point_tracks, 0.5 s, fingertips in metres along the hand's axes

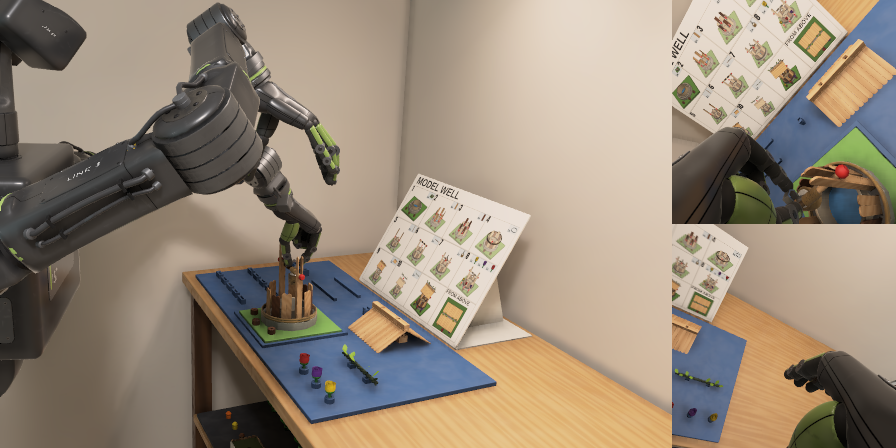R -69 -73 1052, -4 96 26, 99 0 16, 96, tips 15 -12 123, 21 106 124, 4 106 125, -13 107 122, -28 104 102. L -82 73 1446, -20 89 42, -90 0 -43, 3, tips 15 -34 124, 16 -59 126, 7 -44 70, -9 -41 62, -22 -40 56. Base. Camera 601, 4 -96 -26
0: (290.4, 90.4, 1.020)
1: (248.5, 172.5, 1.043)
2: (327.2, 173.6, 1.061)
3 thumb: (0.015, -0.012, 0.123)
4 index: (0.021, 0.106, 0.124)
5 middle: (0.004, 0.106, 0.125)
6 ring: (-0.013, 0.107, 0.122)
7 little: (-0.028, 0.104, 0.102)
10: (305.8, 206.0, 1.396)
11: (289.3, 259.3, 1.441)
12: (299.9, 259.1, 1.451)
13 thumb: (0.015, -0.034, 0.124)
14 index: (0.016, -0.059, 0.126)
15 middle: (0.007, -0.044, 0.070)
16 ring: (-0.009, -0.041, 0.062)
17 little: (-0.022, -0.040, 0.056)
base: (0.000, 0.000, 0.000)

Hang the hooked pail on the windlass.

10: (303.7, 208.6, 1.394)
11: (287.9, 261.9, 1.439)
12: (297.2, 261.7, 1.448)
13 thumb: (0.015, -0.037, 0.123)
14 index: (0.016, -0.055, 0.124)
15 middle: (0.007, -0.044, 0.069)
16 ring: (-0.010, -0.041, 0.063)
17 little: (-0.021, -0.040, 0.056)
